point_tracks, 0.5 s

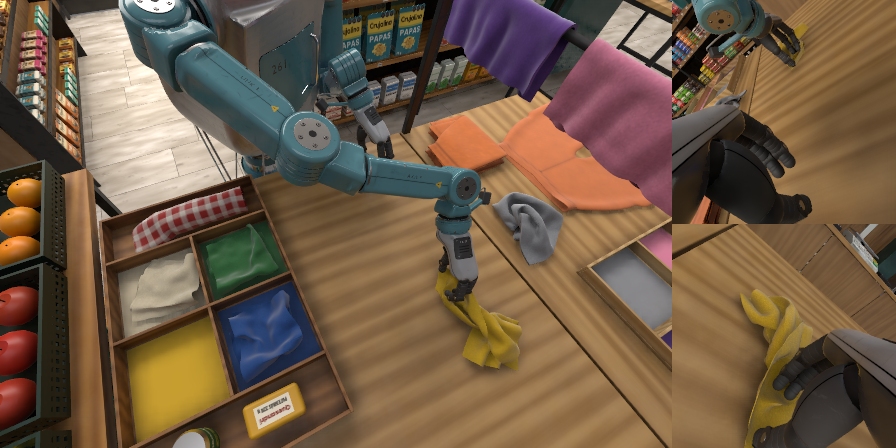R 247 124 658, -3 58 81, 17 80 -57, 40, tips 14 16 125, 21 71 125, 4 72 126. L 94 -171 794, 2 58 81, -71 -56 42, 30, tips 15 -24 124, 21 -70 125, 4 -69 125. Base. Camera 1379, 4 -53 -85
0: (469.6, 252.1, 0.561)
1: (443.0, 267.5, 0.675)
2: (453.7, 292.7, 0.641)
3: (0.014, 0.016, 0.125)
4: (0.021, 0.071, 0.125)
5: (0.004, 0.072, 0.126)
10: (374.3, 118.8, 0.696)
11: (363.4, 153.6, 0.804)
12: (377.9, 162.6, 0.783)
13: (0.015, -0.024, 0.124)
14: (0.021, -0.070, 0.125)
15: (0.004, -0.069, 0.125)
base: (0.000, 0.000, 0.000)

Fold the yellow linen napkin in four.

0: (469.8, 256.1, 0.562)
1: (444.5, 274.3, 0.670)
2: (449.7, 287.4, 0.654)
3: (0.016, 0.035, 0.122)
4: (0.020, 0.060, 0.124)
5: (0.004, 0.064, 0.123)
10: (374.4, 118.9, 0.696)
11: (363.3, 153.6, 0.804)
12: (378.1, 162.8, 0.783)
14: (0.020, -0.070, 0.125)
